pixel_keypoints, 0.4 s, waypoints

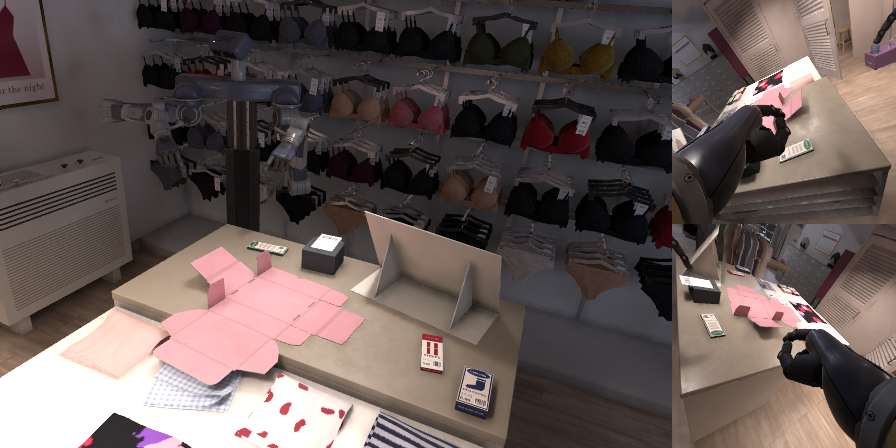R -576 -191 1737, 21 94 26, 35 18 -92, 0, tips 33 78 95, 29 110 121, 6 40 64, -9 37 59, -22 38 55. L -239 -180 1773, -32 92 21, 18 -16 97, 0, tips 33 -78 94, 29 -109 121, 6 -40 64, -10 -37 59, -22 -38 55. Base. Camera 820, 7 -91 -41

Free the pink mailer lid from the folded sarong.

R333373500343421500343421500t500500500i500500500m500500500r500500500l500500500 L445381500437427503435427497t500499500i500500500m500500500r500500500l500500500 B523400580
